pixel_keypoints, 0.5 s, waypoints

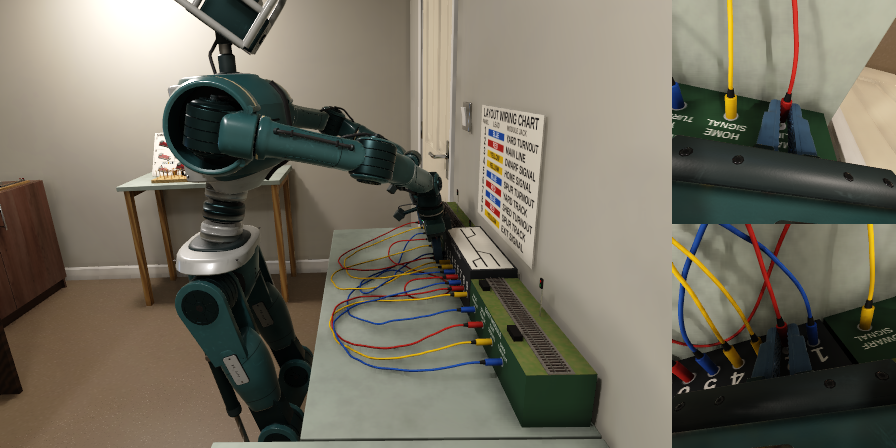R 278 84 1218, 23 88 41, 4 -43 90, 11. L 294 -14 1533, 22 93 28, 4 -30 95, 11. Base. Camera 508, -5 -95 -30

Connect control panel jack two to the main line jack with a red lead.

R599487499605548503604542495 L582443500588491496589494503 B500500500
